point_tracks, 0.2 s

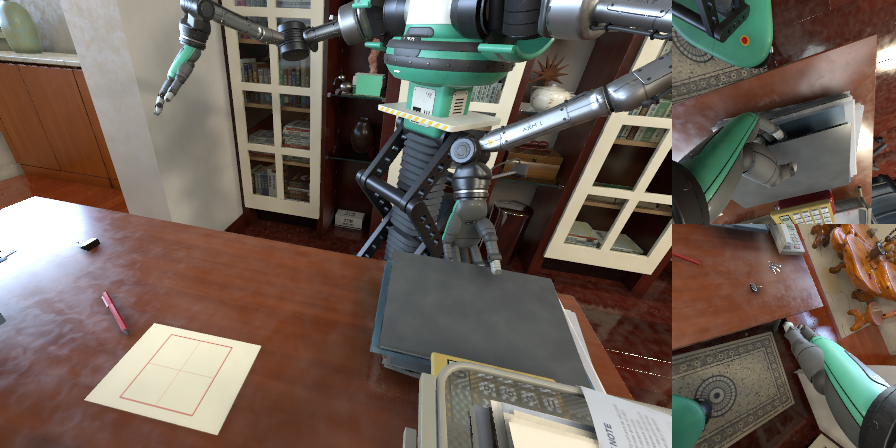R -364 -318 834, 27 76 59, -90 42 -13, 30, tips 55 104 75, 27 144 96, 5 153 102, -18 145 97, -40 121 88. L 272 87 556, 9 81 -57, 10 -58 -81, 22, tips 15 -27 124, 21 -63 126, 4 -64 124, -12 -65 122, -27 -69 109. Camera 446, 5 -86 -51
0: (172.0, 55.3, 0.762)
1: (207.1, 100.2, 0.837)
2: (189.3, 107.2, 0.830)
3: (0.055, 0.104, 0.075)
4: (0.027, 0.144, 0.096)
5: (0.005, 0.153, 0.102)
6: (-0.018, 0.145, 0.097)
7: (-0.040, 0.121, 0.088)
10: (465.8, 217.7, 0.625)
11: (494.1, 266.5, 0.539)
12: (482.6, 277.2, 0.572)
13: (0.015, -0.027, 0.124)
14: (0.021, -0.063, 0.126)
15: (0.004, -0.064, 0.124)
16: (-0.012, -0.065, 0.122)
17: (-0.027, -0.069, 0.109)

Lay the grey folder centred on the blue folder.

0: (172.1, 55.4, 0.762)
1: (207.2, 100.3, 0.837)
2: (189.3, 107.3, 0.830)
4: (0.027, 0.143, 0.097)
5: (0.005, 0.153, 0.103)
7: (-0.040, 0.123, 0.085)
10: (468.5, 216.0, 0.616)
11: (497.1, 267.2, 0.532)
12: (481.5, 278.6, 0.577)
13: (0.015, -0.022, 0.124)
14: (0.021, -0.068, 0.126)
15: (0.005, -0.078, 0.124)
16: (-0.012, -0.072, 0.122)
17: (-0.027, -0.075, 0.109)
